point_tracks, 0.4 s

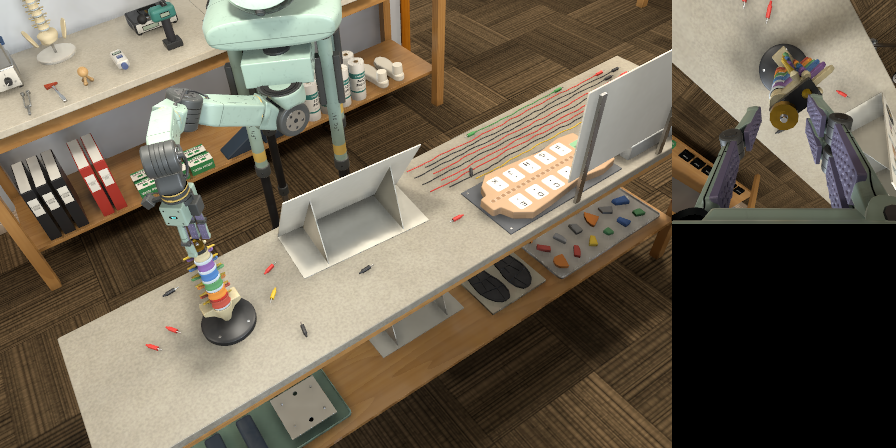R -325 40 1353, 11 70 71, 15 -72 68, 47. Base. Camera 2039, -11 -69 -71
0: (179.0, 203.0, 1.267)
1: (190.0, 251.2, 1.330)
2: (199.1, 229.9, 1.375)
base: (0.000, 0.000, 0.000)

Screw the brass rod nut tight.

0: (167.9, 182.3, 1.269)
1: (179.4, 231.3, 1.332)
2: (188.8, 210.8, 1.377)
